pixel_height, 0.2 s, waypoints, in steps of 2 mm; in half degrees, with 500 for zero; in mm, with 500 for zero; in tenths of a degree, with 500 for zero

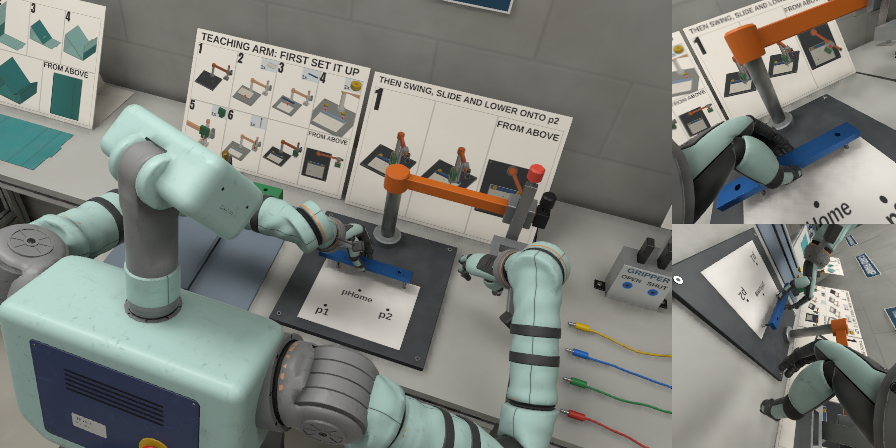R 317 825 704, 30 90 32, -74 0 67, 43, tips 13 11 104, 17 67 106, 4 67 105. L 110 877 793, 41 90 -13, -31 0 -95, 17, tips 12 -24 105, 18 -53 106, 3 -54 105. Base. Camera 1753, 4 70 71, 100 -6 0

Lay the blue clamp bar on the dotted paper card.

R481282464500500500501t500500500i500500500m500500500 L371264435500500499485t502483495i499511497m500505498 B500500500
